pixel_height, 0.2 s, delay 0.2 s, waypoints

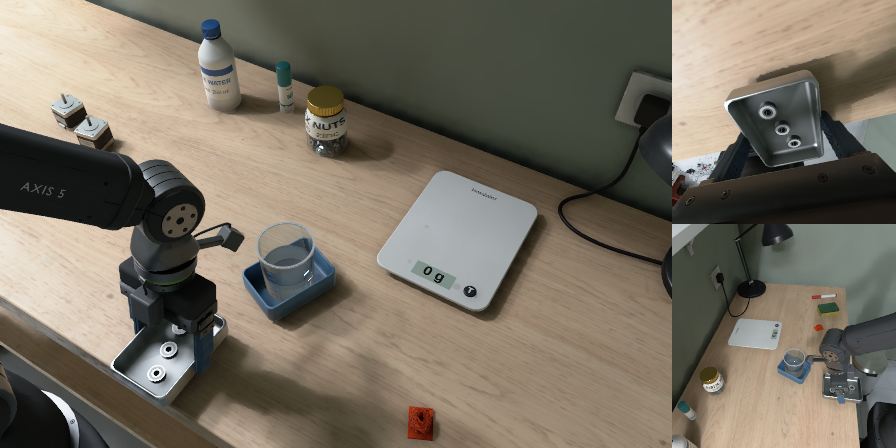R -223 722 414, -13 97 -21, 85 0 -53, 89. Camera 759, -2 77 64, 100 2 0

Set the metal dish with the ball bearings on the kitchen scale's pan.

R179318079500500500490
